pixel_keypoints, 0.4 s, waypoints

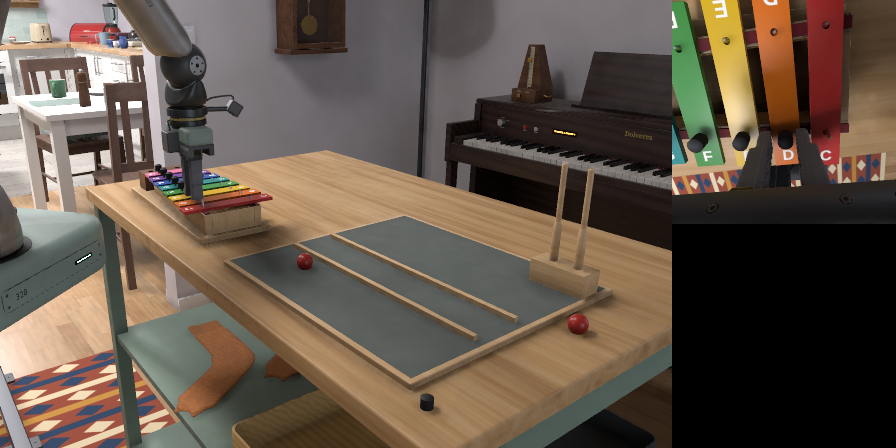R -259 -60 1116, 0 95 32, 55 27 -79, 22. Base. Camera 1186, 0 -95 -32

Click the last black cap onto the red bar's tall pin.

R353340494355435494363443494 B500500500
